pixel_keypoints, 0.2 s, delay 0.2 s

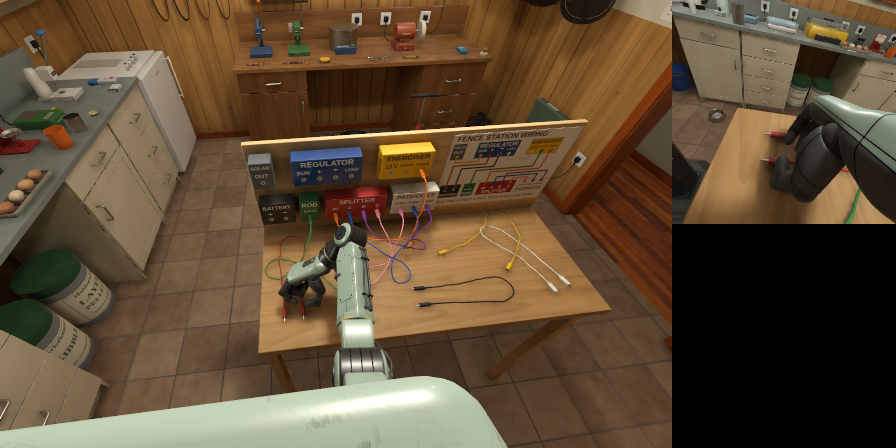R -101 238 883, -7 90 42, -99 -12 10, 11, tips 22 35 128, 23 78 131, 8 53 90, -13 49 80. Base. Head 83 48. Camera 847, 0 -67 -74

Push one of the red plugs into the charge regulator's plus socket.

R466570506471622506458619506t500500500i500500500m500500500r500500500
